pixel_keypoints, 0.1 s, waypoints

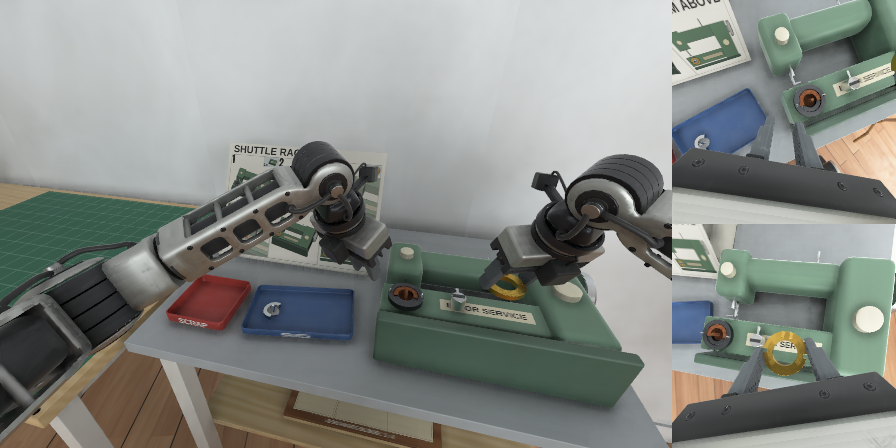R 265 85 487, -5 56 83, 99 -6 10, 56. L 50 72 520, 32 63 71, 68 36 -63, 26. Camera 497, 0 -87 -50

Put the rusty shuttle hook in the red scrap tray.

R741523483667586487707581485 L530507513561586500541565506
